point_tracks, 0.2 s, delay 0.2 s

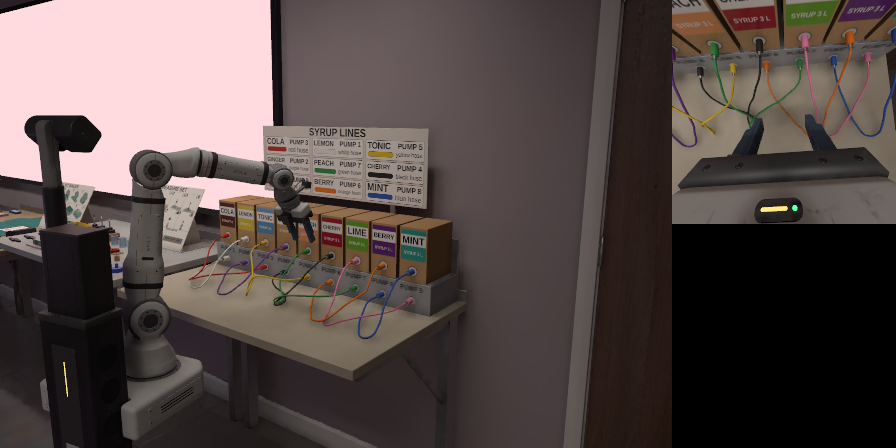R -104 42 1788, 29 82 50, 79 10 -61, 59. Base. Camera 639, 0 -98 -20
0: (290.0, 204.7, 1.728)
1: (293.1, 234.8, 1.813)
2: (311.9, 237.5, 1.764)
base: (0.000, 0.000, 0.000)

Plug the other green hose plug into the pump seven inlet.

0: (290.5, 203.8, 1.726)
1: (292.9, 233.7, 1.811)
2: (311.6, 237.0, 1.763)
